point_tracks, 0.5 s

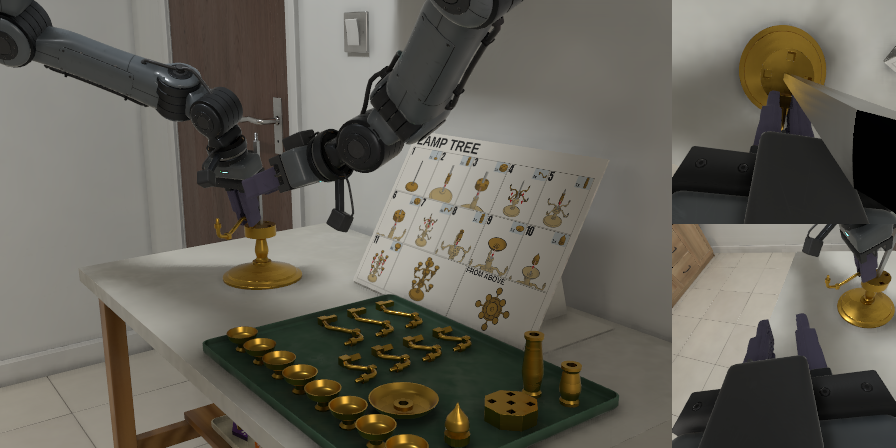R -109 -56 1104, -74 25 63, 59 -21 78, 27. L -158 -13 1387, 20 83 51, 85 11 -52, 11. Base. Camera 450, -2 -97 -25
0: (319.8, 159.7, 1.028)
1: (248.7, 187.3, 1.086)
2: (270.4, 181.6, 1.122)
10: (229.8, 157.7, 1.325)
11: (254.7, 216.7, 1.379)
12: (241.2, 214.8, 1.395)
base: (0.000, 0.000, 0.000)

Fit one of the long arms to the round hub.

0: (319.9, 159.9, 1.028)
1: (248.8, 187.3, 1.086)
2: (270.4, 181.6, 1.122)
10: (230.1, 160.7, 1.326)
11: (252.5, 219.1, 1.382)
12: (243.8, 217.9, 1.393)
